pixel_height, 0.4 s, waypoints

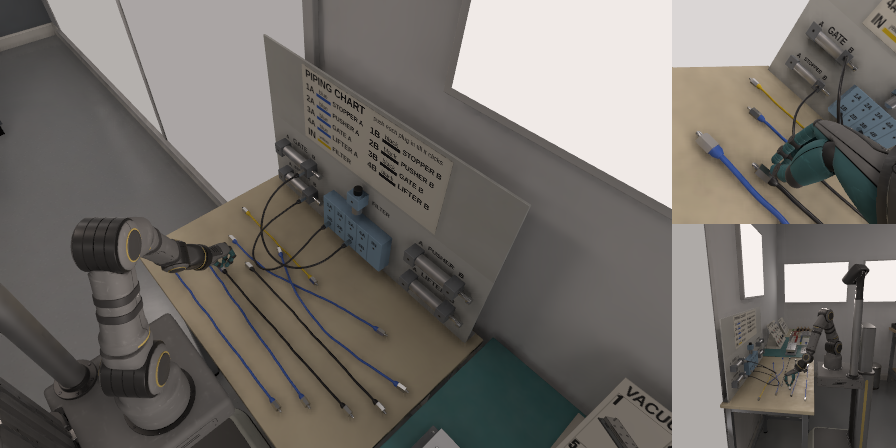R -307 1025 746, -4 99 15, 74 -7 67, 0, tips 13 33 104, 18 46 106, 3 46 105. Base. Camera 1058, 0 75 66, 100 -1 0

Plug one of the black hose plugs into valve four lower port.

R222264027481500501518t500490501i500509500m500509501 B500500500
